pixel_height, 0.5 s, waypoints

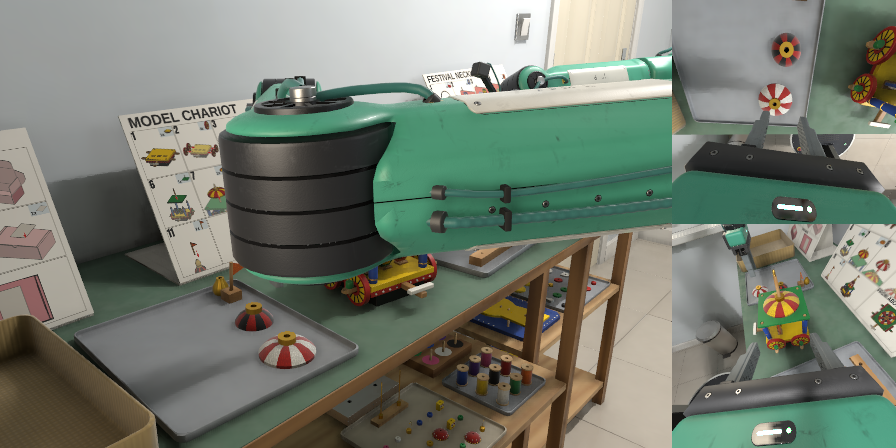R 197 252 1020, -69 54 -49, -58 0 81, 75. L -55 321 725, 0 100 0, 81 0 58, 42. Base. Camera 436, 0 33 94, 100 0 0

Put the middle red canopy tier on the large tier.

R451164182500500500500 L285313062500500500500 B501501500
